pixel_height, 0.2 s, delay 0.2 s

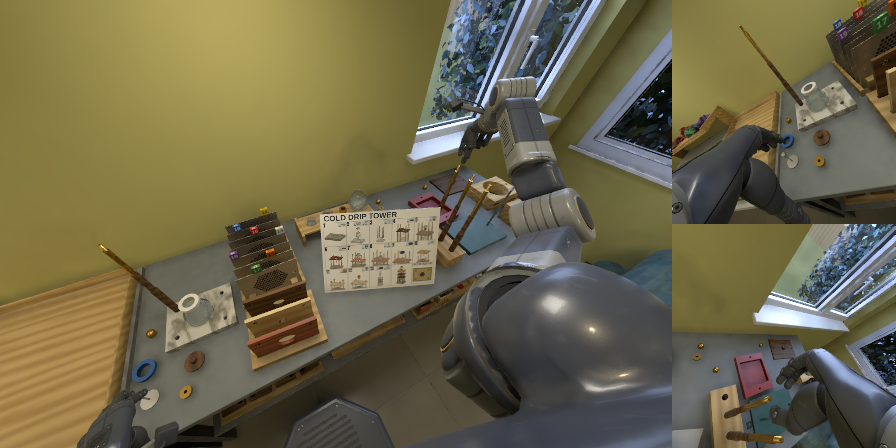R 413 365 662, 0 100 0, 34 0 94, 30, tips 15 24 124, 24 69 126, 7 70 125, -10 41 66, -21 39 59. L -384 608 28, -9 99 10, 67 13 -73, 96, tips 15 12 123, 21 -106 124, 4 -106 125, -13 -107 122, -28 -104 102. Base. Head -26 46. Camera 784, 0 72 70, 100 0 0

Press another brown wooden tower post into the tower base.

R461161397501500500501t500500500i500500500m500500500r500500499l500500500 L147421175 B500500500
